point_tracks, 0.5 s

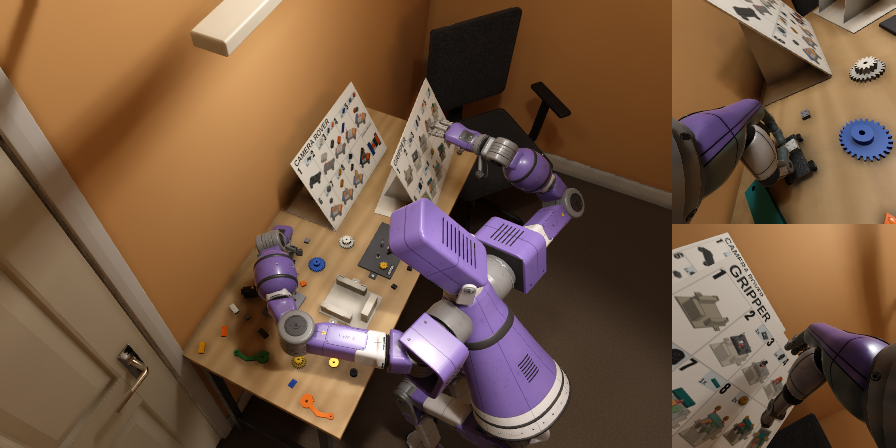R 348 -262 1718, -18 -5 98, -80 -58 -18, 96, tips 15 -12 123, 21 106 124, 4 106 125, -13 107 122. L -157 83 1751, 1 57 82, -11 82 -57, 0, tips 18 -36 105, 19 -57 108, 6 -44 74, -10 -40 66. Base. Camera 1495, -2 -58 -82
0: (460.1, 136.5, 1.600)
1: (458.5, 151.5, 1.729)
2: (430.6, 129.4, 1.708)
3: (0.015, -0.012, 0.123)
4: (0.021, 0.106, 0.124)
5: (0.004, 0.106, 0.125)
6: (-0.013, 0.107, 0.122)
10: (283.1, 227.8, 1.652)
11: (285.9, 251.4, 1.745)
12: (286.9, 246.2, 1.757)
13: (0.018, -0.036, 0.105)
14: (0.019, -0.057, 0.108)
15: (0.006, -0.044, 0.074)
16: (-0.010, -0.040, 0.066)
base: (0.000, 0.000, 0.000)

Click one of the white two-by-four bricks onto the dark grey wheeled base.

0: (460.0, 136.4, 1.601)
1: (458.4, 151.4, 1.729)
2: (430.6, 129.4, 1.708)
10: (283.7, 232.2, 1.671)
11: (286.7, 255.5, 1.764)
12: (287.7, 250.3, 1.775)
13: (0.019, -0.044, 0.102)
14: (0.020, -0.046, 0.103)
15: (0.006, -0.044, 0.068)
16: (-0.010, -0.040, 0.061)
